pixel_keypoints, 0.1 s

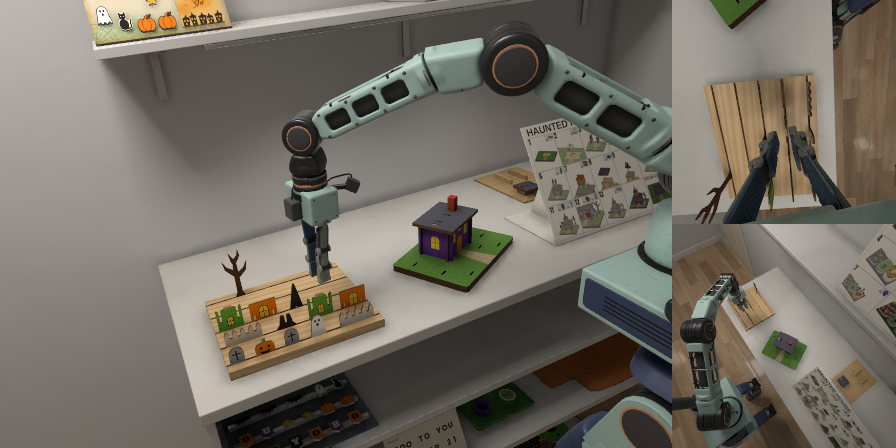R -34 90 1012, 7 89 46, 54 35 -76, 20. Base. Camera 650, -10 -89 -44

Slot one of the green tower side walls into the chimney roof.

R474493502476567501485581499 B500500500
